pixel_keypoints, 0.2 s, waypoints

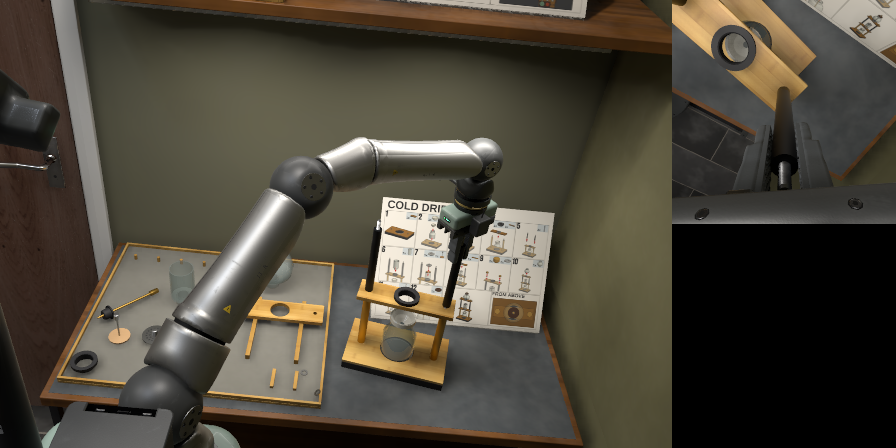R 247 61 1317, -8 80 59, 82 -28 49, 17. Base. Camera 1910, 8 -81 -59

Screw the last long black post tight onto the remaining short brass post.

R631472501614544508625545494 B500500500
